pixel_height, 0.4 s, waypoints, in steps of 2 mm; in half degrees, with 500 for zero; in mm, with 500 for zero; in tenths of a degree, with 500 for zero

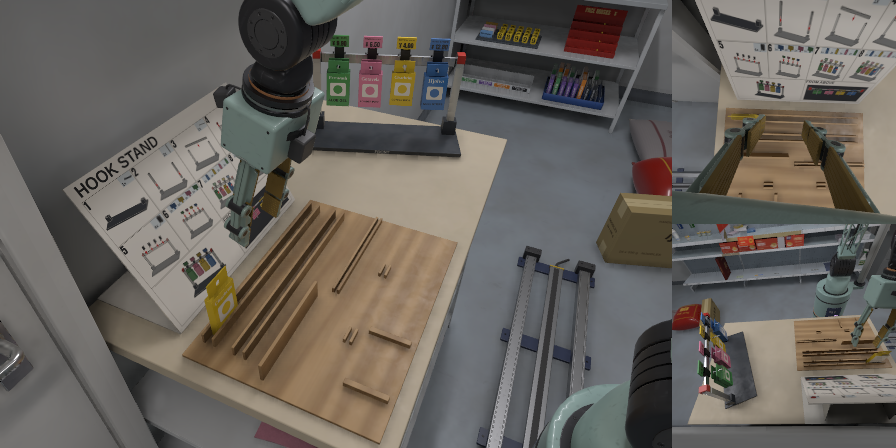R -126 496 605, -22 96 15, 50 -2 86, 74. Base. Camera 1529, 1 64 76, 100 -1 0

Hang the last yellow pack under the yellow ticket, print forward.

R230265506497489500500 B500500500
